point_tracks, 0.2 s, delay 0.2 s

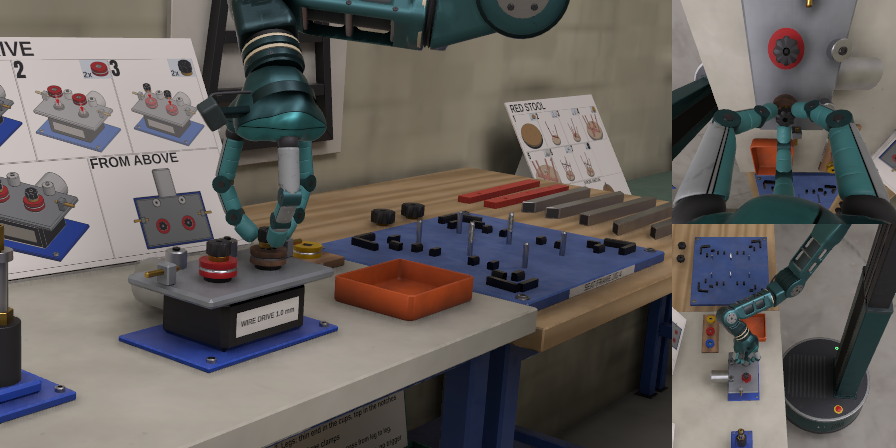R -66 4 1124, -6 98 21, -37 -22 90, 20, tips 0 -18 152, 17 10 153, -16 9 153. Camera 356, 6 -98 -21
0: (275.0, 107.6, 1.098)
1: (276.0, 231.4, 1.105)
2: (263.0, 222.5, 1.142)
3: (0.000, -0.018, 0.152)
4: (0.017, 0.010, 0.153)
5: (-0.016, 0.009, 0.153)

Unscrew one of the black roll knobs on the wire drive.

0: (274.3, 108.4, 1.098)
1: (259.4, 232.8, 1.099)
2: (277.6, 222.6, 1.149)
3: (0.000, -0.024, 0.152)
4: (0.022, 0.013, 0.153)
5: (-0.021, 0.012, 0.153)
